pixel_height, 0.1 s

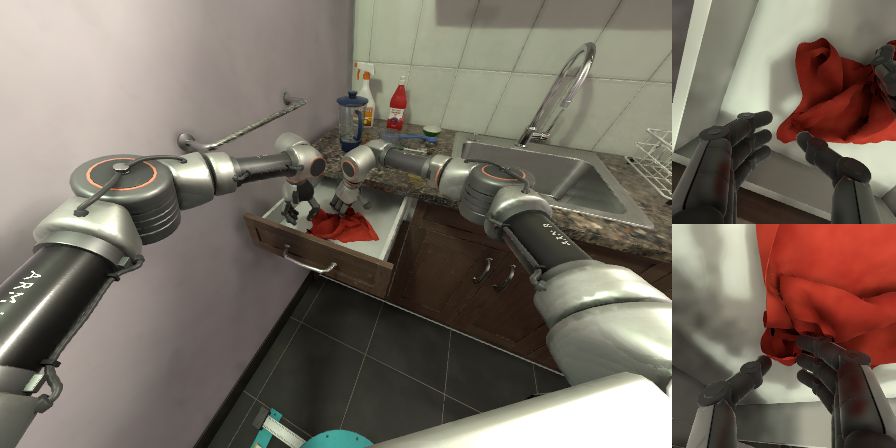R 34 522 653, -11 94 33, -72 15 -68, 28, tips 0 -23 145, 23 23 146, 0 22 146, -23 22 147. L -112 486 557, -2 100 5, 100 2 -4, 28, tips 0 24 145, 23 -22 147, 0 -22 147, -23 -22 147. Base. Head -12 43. Camera 611, 0 68 73, 100 0 0

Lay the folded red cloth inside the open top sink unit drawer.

R344205096500500500499t500500500i500499500r500500500 L301216125500500500501t500501500i500500500m500500500r500500500 E501500
